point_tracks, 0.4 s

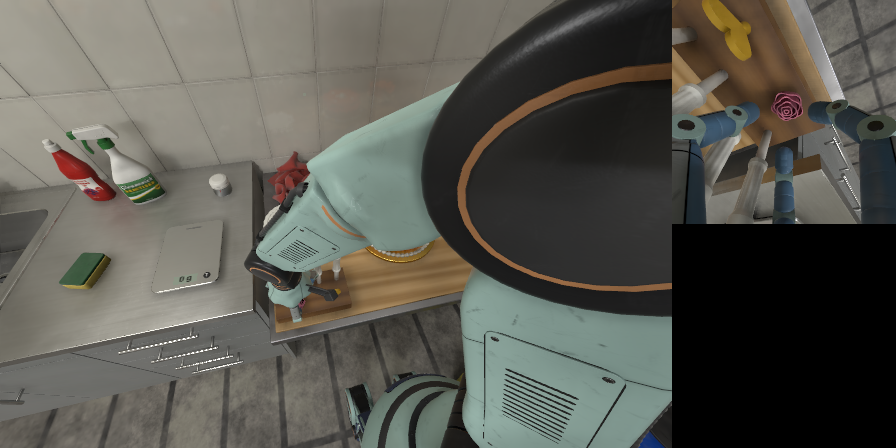R -97 177 589, -2 52 85, -74 57 -36, 49, tips 0 -33 146, 28 16 146, -28 16 146. Base. Camera 686, 0 -62 -79
0: (287.8, 280.0, 0.487)
1: (306.1, 286.2, 0.602)
2: (283.4, 305.6, 0.577)
3: (0.000, -0.033, 0.146)
4: (0.028, 0.016, 0.146)
5: (-0.028, 0.016, 0.146)
base: (0.000, 0.000, 0.000)

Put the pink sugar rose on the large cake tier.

0: (289.1, 282.8, 0.500)
1: (306.7, 288.3, 0.615)
2: (284.5, 307.4, 0.590)
4: (0.029, 0.017, 0.146)
5: (-0.029, 0.017, 0.146)
